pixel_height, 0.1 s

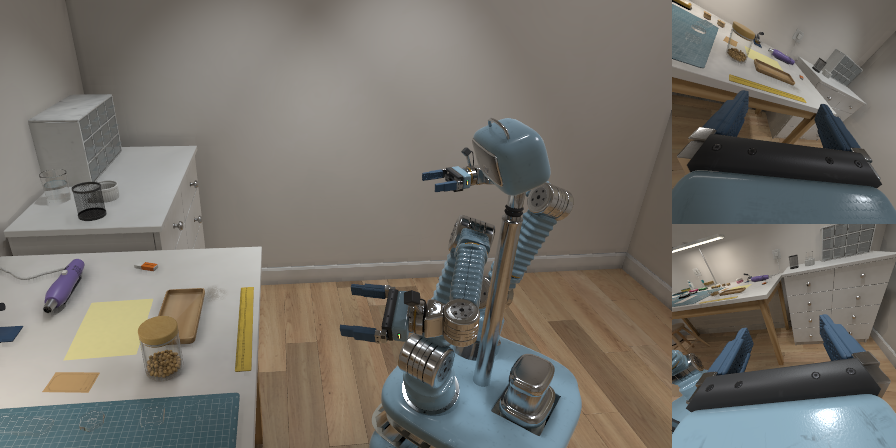R 339 629 1606, -96 7 -26, -26 0 97, 94. L 44 629 866, -96 7 27, 23 -34 91, 94. Camera 738, 1 44 90, 100 -2 0

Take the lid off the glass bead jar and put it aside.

R432174133500500500500 L352300131
